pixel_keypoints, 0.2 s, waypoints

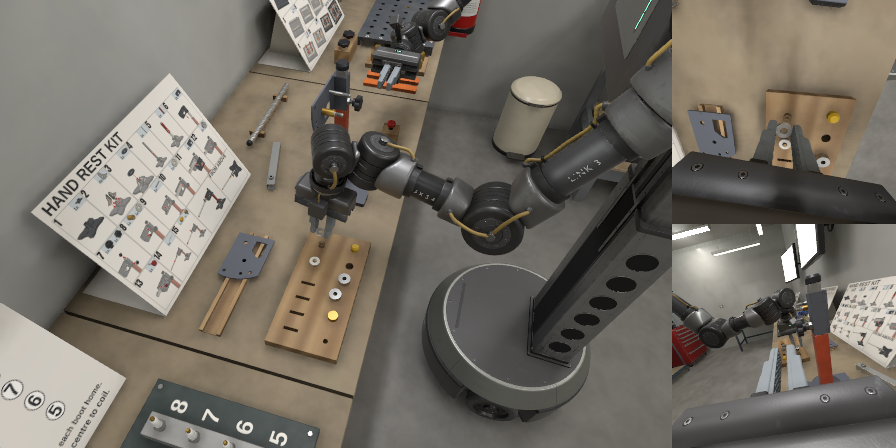R 113 -322 982, -34 72 -61, -94 -27 21, 10. L -31 11 899, -11 66 75, 90 39 -20, 21. Base. Camera 771, 1 -64 -77

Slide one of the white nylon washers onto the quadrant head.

R561252500556291499541286500 L501434495493502494479491489 B500500500
